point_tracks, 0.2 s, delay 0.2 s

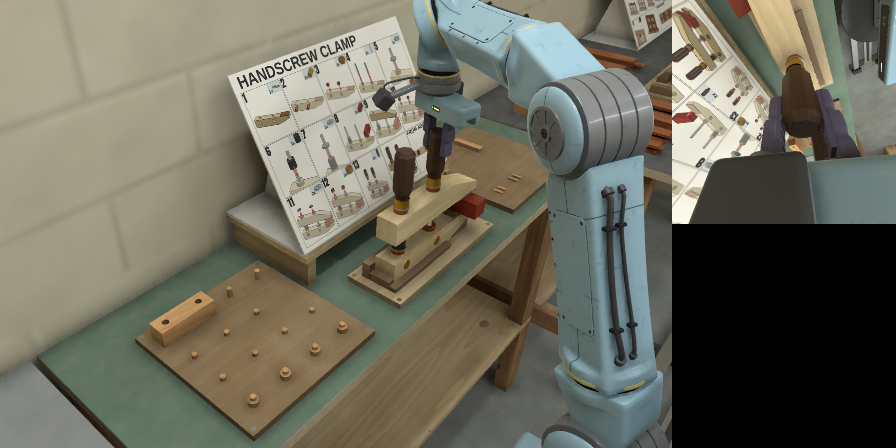R 154 -135 981, -1 82 57, 57 47 -68, 29. Base. Camera 665, 0 -82 -57
0: (437.9, 67.5, 0.913)
1: (420.3, 133.7, 0.997)
2: (440.6, 145.1, 0.964)
base: (0.000, 0.000, 0.000)

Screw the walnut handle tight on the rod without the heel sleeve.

0: (444.5, 66.8, 0.915)
1: (437.1, 135.8, 0.992)
2: (435.9, 141.5, 0.975)
